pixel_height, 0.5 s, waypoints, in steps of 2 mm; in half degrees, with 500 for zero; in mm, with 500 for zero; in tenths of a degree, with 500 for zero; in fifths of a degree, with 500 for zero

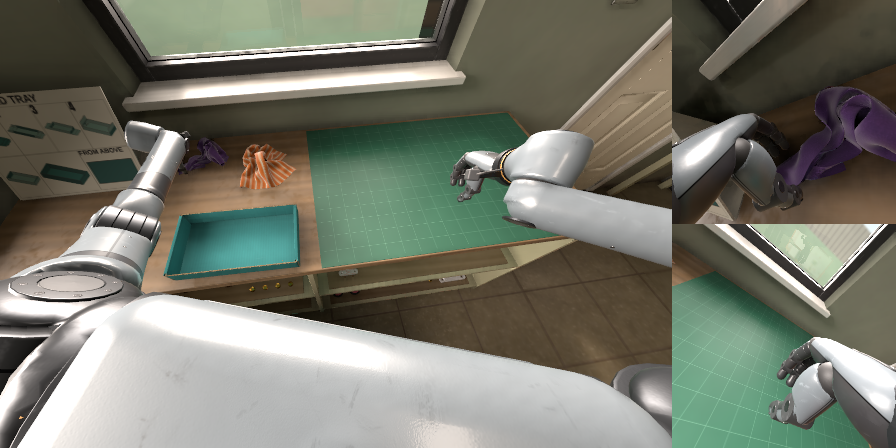R 301 428 346, 1 100 0, 8 0 100, 31, tips 17 23 124, 26 71 124, 6 70 125, -15 71 121. L -563 596 593, -1 100 1, 62 1 -78, 54, tips 17 -12 123, 27 -82 125, 6 -82 124, -16 -82 121. Base. Head 10 60. Camera 1421, 0 87 50, 100 0 0

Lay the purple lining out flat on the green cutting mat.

R459188496500500500499t500500500i500500500m500500500r500500500 L182166405500500500499t500500500i500500500m500500500r500500500 B500500500 E499500
